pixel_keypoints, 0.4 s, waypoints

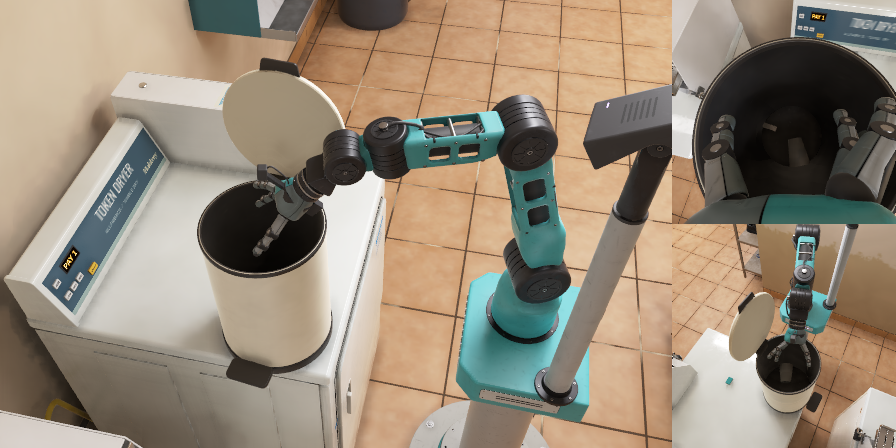R -142 1 1286, -69 51 52, -4 -74 67, 106, tips 0 -61 123, 19 86 108, 0 59 124, -19 84 111. Camera 1311, -3 -67 -74

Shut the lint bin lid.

R467434483424522485425452482t500504499i500500500m500496499r500502498
